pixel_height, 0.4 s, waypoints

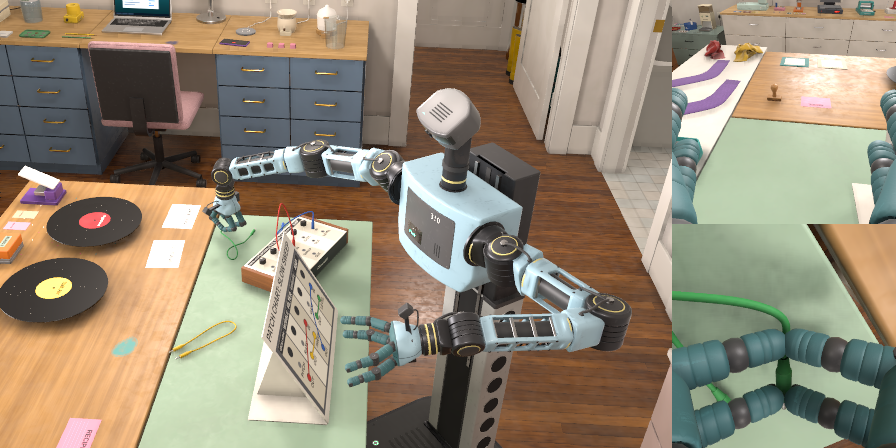R -316 1352 2039, 1 100 2, -77 -1 64, 0, tips 19 -6 109, 19 7 110, -19 8 108, -19 -8 109. L 52 983 1079, -99 15 -6, -6 0 100, 112, tips 19 66 131, 19 -66 131, -19 -66 131, -19 66 131. Base. Camera 1374, 1 54 84, 100 -2 0

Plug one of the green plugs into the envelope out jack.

R230229022500507501500t500508493i500487490m500490492r500511491 L350349391500500500500 B500500500
